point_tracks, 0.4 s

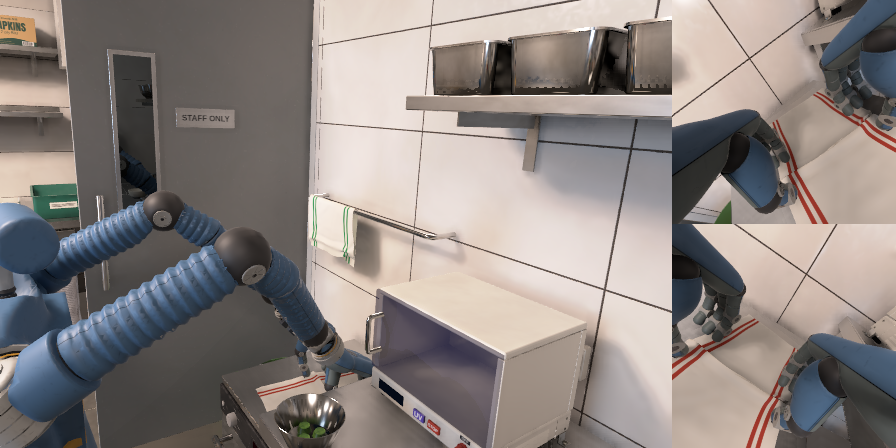R 36 526 1363, -5 97 23, 86 -8 50, 46, tips 26 39 198, 37 111 200, 7 111 199, -22 112 193. L -62 478 1548, -4 97 23, -92 5 -38, 46, tips 27 -39 198, 37 -111 200, 7 -111 200, -22 -112 194. Camera 859, 4 -97 -23
0: (349.7, 366.4, 1.335)
1: (337.8, 406.5, 1.347)
2: (356.9, 400.4, 1.380)
3: (0.026, 0.039, 0.198)
4: (0.037, 0.111, 0.200)
5: (0.007, 0.111, 0.199)
6: (-0.022, 0.112, 0.193)
10: (317.5, 334.3, 1.519)
11: (306.7, 369.2, 1.535)
12: (325.4, 365.8, 1.560)
13: (0.027, -0.039, 0.198)
14: (0.037, -0.111, 0.200)
15: (0.007, -0.111, 0.200)
16: (-0.022, -0.112, 0.194)

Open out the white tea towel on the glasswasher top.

0: (349.5, 367.2, 1.337)
1: (337.6, 407.3, 1.348)
2: (356.8, 401.1, 1.381)
10: (317.5, 335.0, 1.520)
11: (306.6, 369.8, 1.535)
12: (325.5, 366.5, 1.560)
13: (0.027, -0.038, 0.198)
16: (-0.022, -0.111, 0.194)
